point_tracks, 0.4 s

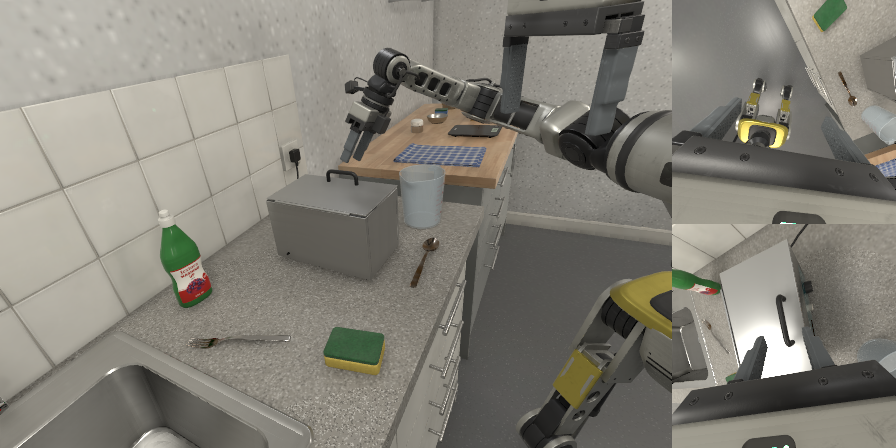R 39 -161 841, -37 81 45, 53 -22 82, 49. L 228 -121 382, 11 87 48, -27 -44 86, 110. Camera 504, -11 -87 -48
0: (372.8, 105.8, 0.787)
1: (343.9, 155.7, 0.813)
2: (358.4, 153.9, 0.870)
10: (571.1, -26.1, 0.325)
11: (507.0, 100.7, 0.438)
12: (604.0, 120.9, 0.326)

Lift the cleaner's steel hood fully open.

0: (365.4, 122.1, 0.805)
1: (339.7, 169.8, 0.839)
2: (349.9, 168.0, 0.879)
10: (571.1, -26.1, 0.325)
11: (507.0, 100.6, 0.438)
12: (603.9, 120.9, 0.326)
